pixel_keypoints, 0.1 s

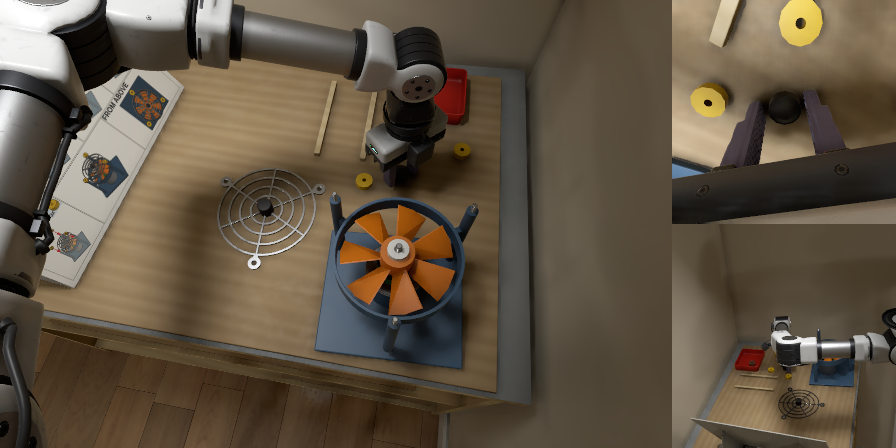R 107 -86 683, 7 44 90, 84 -50 18, 37. Base. Camera 605, -6 -44 -90

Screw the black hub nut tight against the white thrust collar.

R570350500559425505568417495 B500500500
